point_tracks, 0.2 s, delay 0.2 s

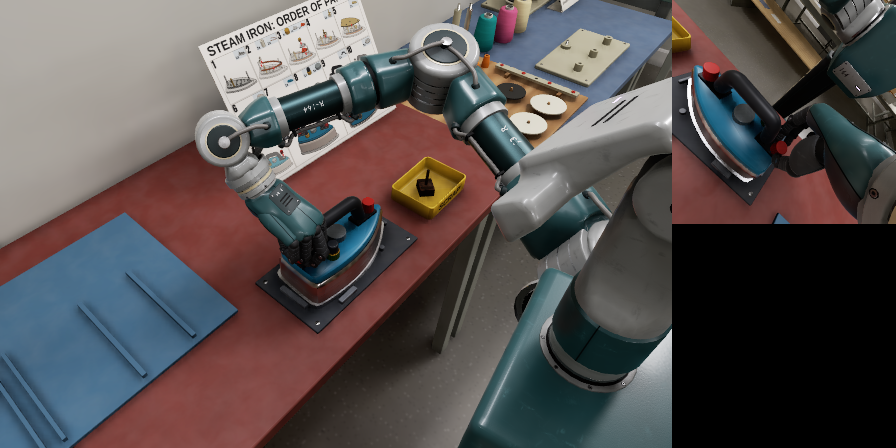R -55 44 792, -1 69 72, 89 33 -31, 18, tips 15 29 125, 24 61 125, 6 63 125, -10 41 66, -21 39 60. Base. Camera 707, 0 -69 -72
0: (296.7, 195.5, 0.705)
1: (289.9, 246.9, 0.798)
2: (310.7, 255.3, 0.786)
3: (0.015, 0.029, 0.125)
4: (0.024, 0.061, 0.125)
5: (0.006, 0.063, 0.125)
6: (-0.010, 0.041, 0.066)
7: (-0.021, 0.039, 0.060)
base: (0.000, 0.000, 0.000)

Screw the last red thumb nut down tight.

0: (296.9, 195.7, 0.705)
1: (291.5, 247.3, 0.797)
2: (309.8, 255.3, 0.786)
3: (0.015, 0.029, 0.124)
4: (0.024, 0.060, 0.125)
5: (0.006, 0.056, 0.125)
7: (-0.021, 0.039, 0.059)
